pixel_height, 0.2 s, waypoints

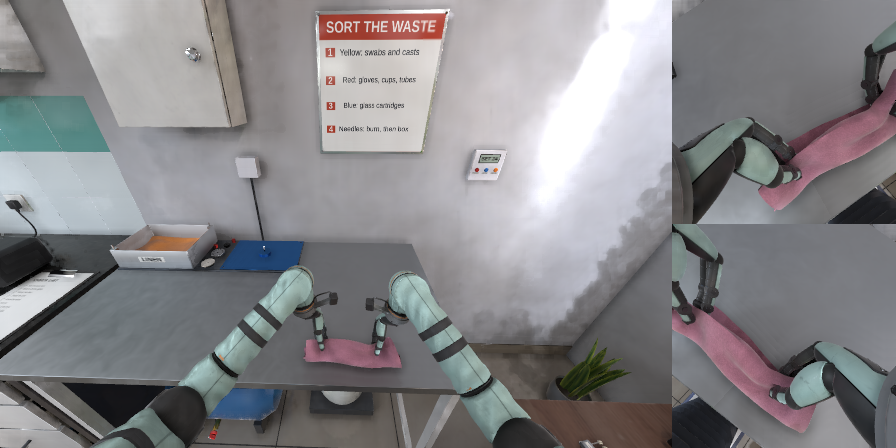R 104 568 340, -25 78 -57, 1 59 81, 4, tips 13 32 104, 17 49 106, 4 49 105. L -37 567 357, 24 79 -57, -1 -59 -81, 0, tips 12 -26 105, 21 -38 104, 2 -40 106. Base. Head 1 27. Camera 598, 0 50 87, 100 0 0

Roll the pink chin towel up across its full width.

R376348028499501500496t501508498i499494498m500498499 L321342028498500500500t503477492i495509496m503507495 B500500500 E501500
